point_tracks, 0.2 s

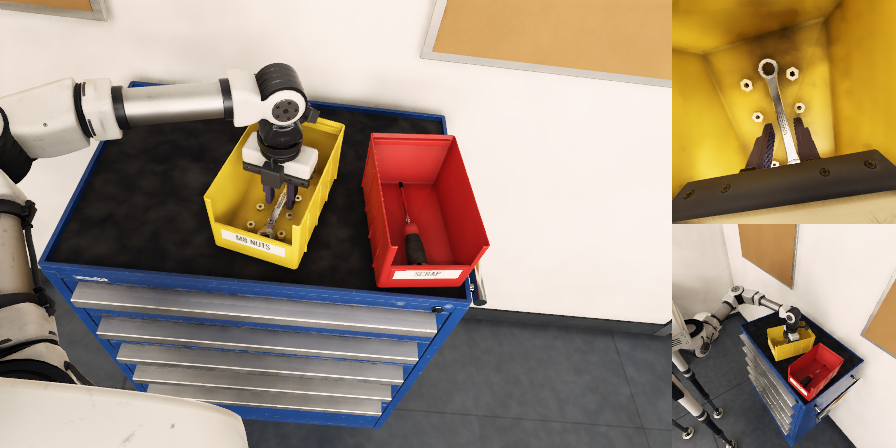R -98 -45 810, -9 60 80, 95 29 -10, 27. Camera 653, 10 -59 -80
0: (279.3, 148.1, 0.714)
1: (266.9, 193.8, 0.813)
2: (292.2, 201.4, 0.808)

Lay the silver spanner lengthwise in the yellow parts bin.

0: (279.7, 129.3, 0.686)
1: (266.7, 179.1, 0.784)
2: (293.0, 186.8, 0.779)
